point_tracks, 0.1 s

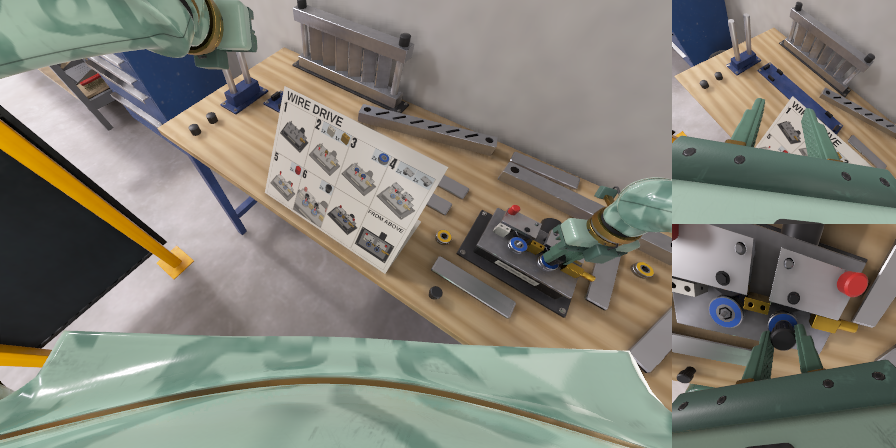R 491 74 598, 1 50 86, 99 13 -8, 27. L -162 -291 432, 2 -43 90, 100 3 -1, 46. Base. Camera 660, 0 -50 -87
0: (603.8, 230.5, 0.495)
1: (546.4, 255.1, 0.600)
2: (568.7, 258.0, 0.597)
10: (196.6, 22.2, 0.324)
11: (253.7, 40.9, 0.432)
12: (212.7, 40.1, 0.433)
base: (0.000, 0.000, 0.000)

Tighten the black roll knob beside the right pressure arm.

0: (603.6, 230.6, 0.495)
1: (552.6, 256.1, 0.599)
2: (562.3, 257.3, 0.598)
10: (196.5, 22.2, 0.324)
11: (253.7, 40.9, 0.432)
12: (212.7, 40.1, 0.433)
